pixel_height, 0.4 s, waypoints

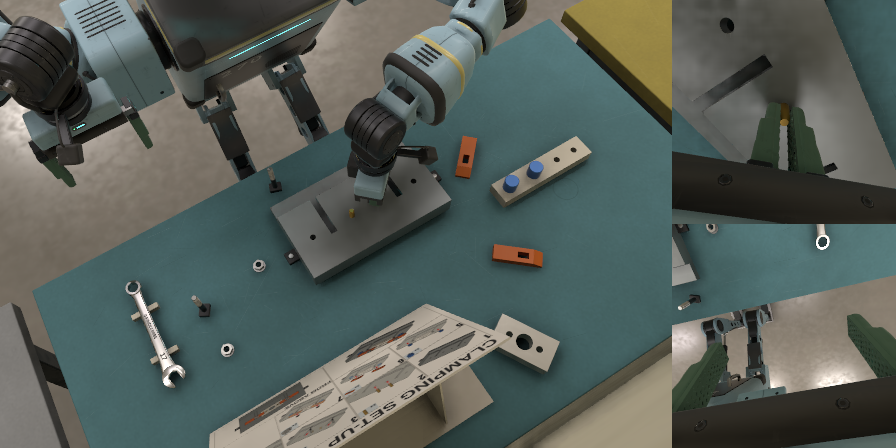R -376 706 457, 0 100 0, -86 0 -51, 110. L 12 942 509, 0 100 0, -25 0 -97, 9. Base. Camera 1002, -6 90 43, 100 6 0

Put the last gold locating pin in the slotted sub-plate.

L375197052500500500499 B500500500
